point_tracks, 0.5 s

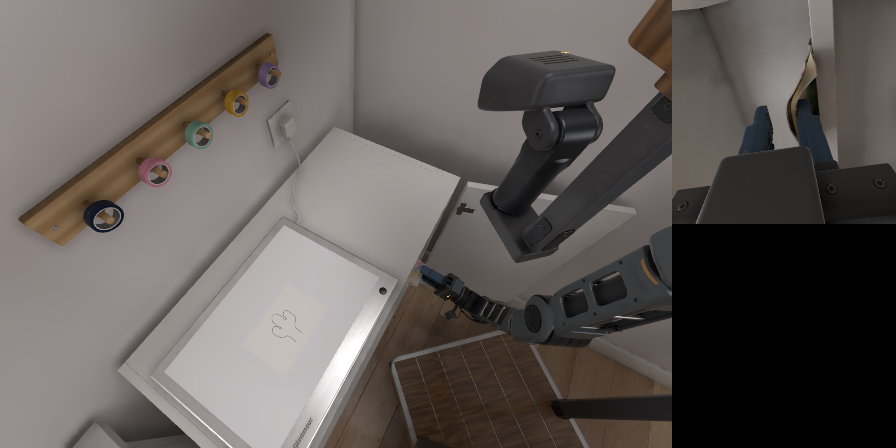R 290 161 1025, -84 -52 13, -13 44 89, 26. Camera 1446, -4 -52 -85
0: (453.7, 290.8, 1.009)
1: (424.4, 268.9, 1.005)
2: (419.1, 273.0, 1.046)

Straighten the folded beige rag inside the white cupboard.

0: (451.4, 291.1, 1.020)
1: (420.8, 270.6, 1.027)
2: (418.6, 272.3, 1.045)
